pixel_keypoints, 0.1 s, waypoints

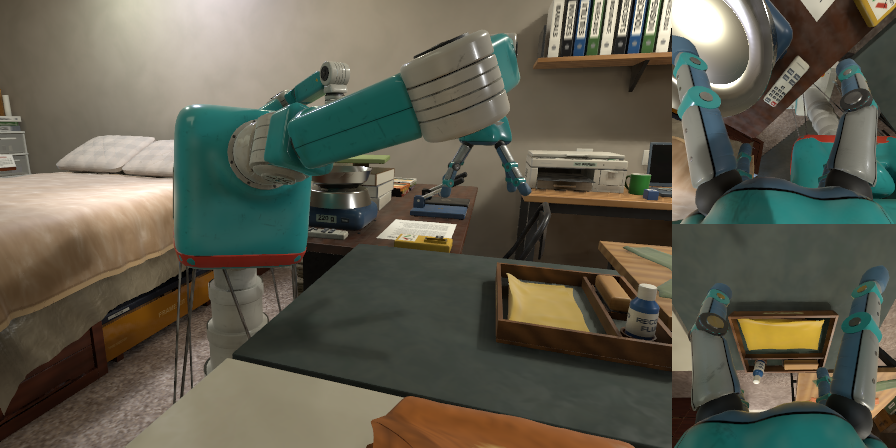R 249 -61 719, -1 97 24, 91 -9 40, 126, tips 0 -72 123, 90 0 114, 0 73 123, -95 0 110. L -3 -225 1253, 0 97 23, 92 9 -39, 126, tips 0 73 123, 95 0 110, 0 -73 123, -94 0 111. Base. Camera 1095, 0 -97 -23

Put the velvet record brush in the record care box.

done
